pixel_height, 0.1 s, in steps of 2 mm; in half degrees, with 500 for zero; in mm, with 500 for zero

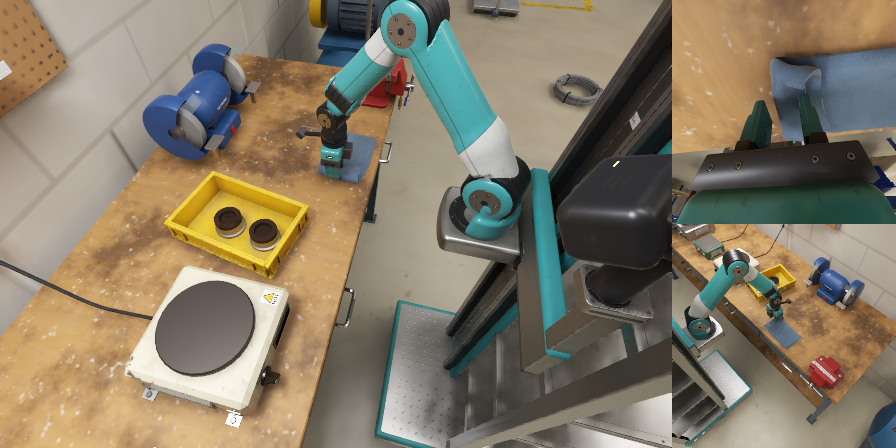R -9 725 741, 0 100 1, 25 -1 97, 36. Camera 1644, -1 80 60, 100 1 0

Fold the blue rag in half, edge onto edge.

R334166461500500500497
